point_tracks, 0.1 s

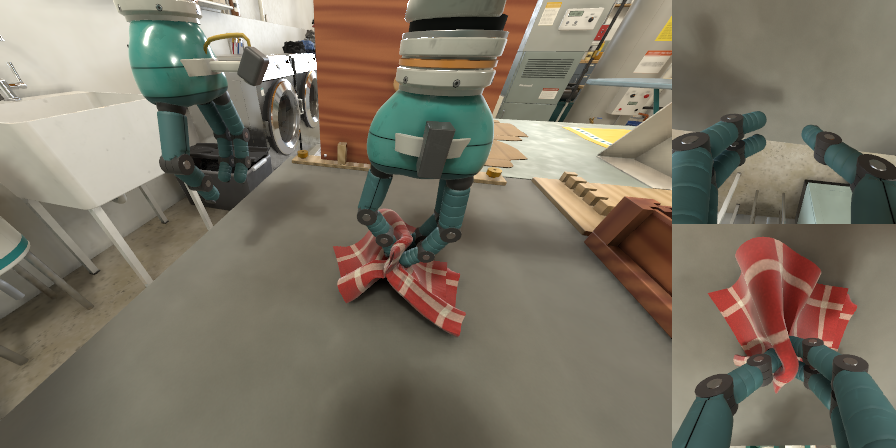R 70 23 244, 0 79 61, 98 13 -16, 0, tips 0 -8 146, 12 6 147, -12 8 148. L -144 -55 280, 0 79 61, -16 61 -78, 31, tips 0 25 146, 12 -23 146, -12 -24 147. Base. Head 5 38. Camera 240, 0 -79 -62
0: (427.8, 128.6, 0.170)
1: (390.0, 242.7, 0.246)
2: (408.8, 245.5, 0.242)
3: (0.000, -0.008, 0.146)
4: (0.012, 0.006, 0.147)
5: (-0.012, 0.008, 0.148)
10: (178.2, 60.1, 0.207)
11: (207.5, 188.6, 0.260)
12: (230.4, 170.1, 0.300)
13: (0.000, 0.025, 0.146)
14: (0.012, -0.023, 0.146)
15: (-0.012, -0.024, 0.147)
base: (0.000, 0.000, 0.000)
head: (0.086, 0.663)

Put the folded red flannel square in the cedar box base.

0: (428.4, 125.1, 0.169)
1: (390.0, 240.8, 0.245)
2: (409.3, 243.6, 0.241)
3: (0.000, 0.014, 0.135)
4: (0.012, -0.010, 0.139)
5: (-0.012, -0.010, 0.139)
10: (178.2, 60.1, 0.207)
11: (207.5, 188.5, 0.260)
12: (230.4, 170.1, 0.300)
13: (0.000, 0.024, 0.146)
14: (0.012, -0.024, 0.146)
15: (-0.012, -0.023, 0.146)
